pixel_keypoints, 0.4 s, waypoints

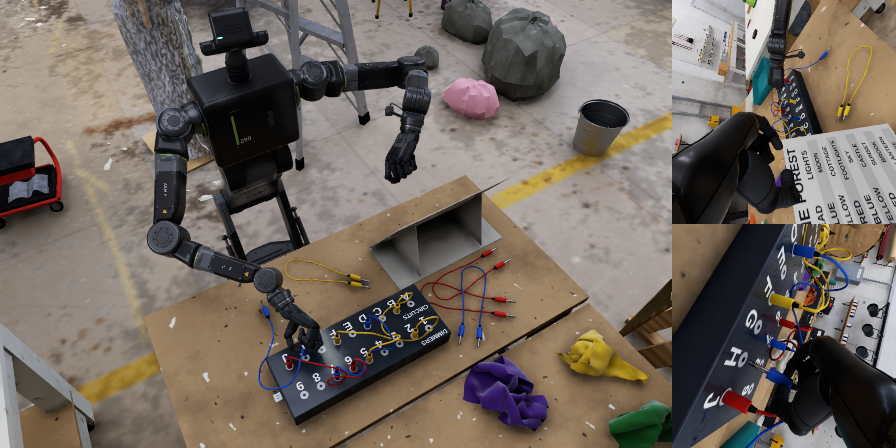R -88 351 1328, -5 98 -17, 100 6 3, 1, tips 19 37 106, 18 61 107, 6 45 63, -11 43 56, -22 42 51. L 197 -128 1437, 31 82 49, 73 -53 43, 16, tips 17 -25 106, 17 -69 108, 7 -44 74, -10 -40 66, -21 -39 59. Base. Camera 1365, -3 -64 -77

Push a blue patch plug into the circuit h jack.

R469631503463698502468699502t501516491i503485491m500500500r500500500l500500500 L556377500572427501562438499t500501501i500500500m500500500r500500499l500500500 B500500500
